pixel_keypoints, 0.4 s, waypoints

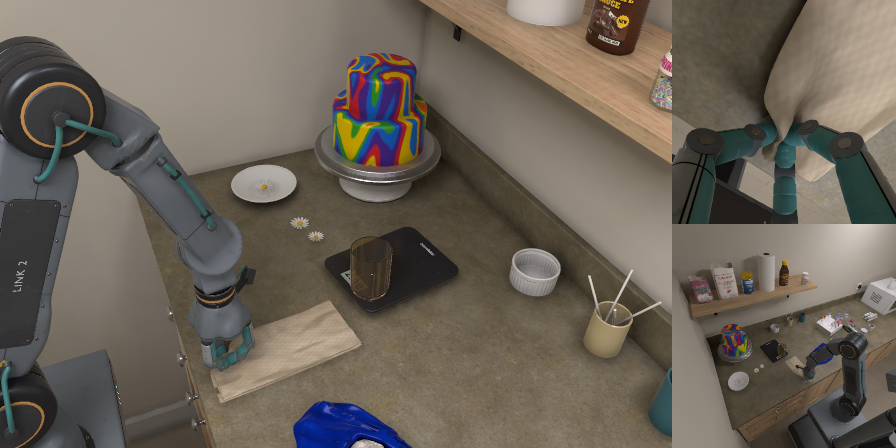R -181 224 1037, -1 78 62, 59 51 -63, 1, tips 0 -14 145, 7 2 144, -3 3 143. Camera 844, 1 -78 -62

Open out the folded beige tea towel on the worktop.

R380623502384688505392707499t500515492i479490485m517489486
